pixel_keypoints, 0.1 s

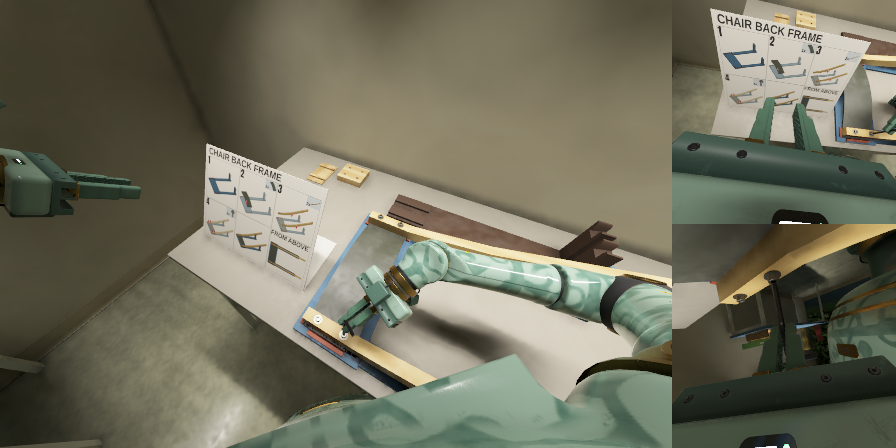R 22 204 459, -76 64 12, 47 66 -58, 6. L -354 -60 377, 41 -5 91, 83 43 -35, 24. Base. Head -14 49. Camera 607, 0 -66 -75

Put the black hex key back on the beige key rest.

R556592495508638491512652498 L164431501 B500500500 E500500
